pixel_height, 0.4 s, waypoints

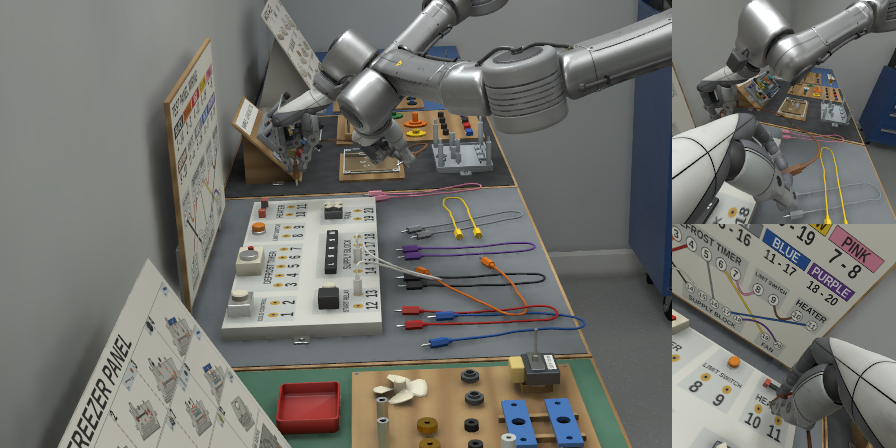R -108 614 2017, -3 100 -6, -100 -3 3, 0, tips 17 40 134, 17 62 136, 7 49 68, -11 46 60. L 91 580 1894, 53 79 31, 50 0 -87, 0, tips 18 -41 123, 19 -61 124, 7 -48 70, -11 -46 62. Base. Camera 734, -2 34 94, 100 5 0

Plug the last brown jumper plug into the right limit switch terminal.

R286184082507498496500t505537481i508461478m500499500r500499502 L404160154500500500500t501488495i502511495m500500500r500499499 B500500500
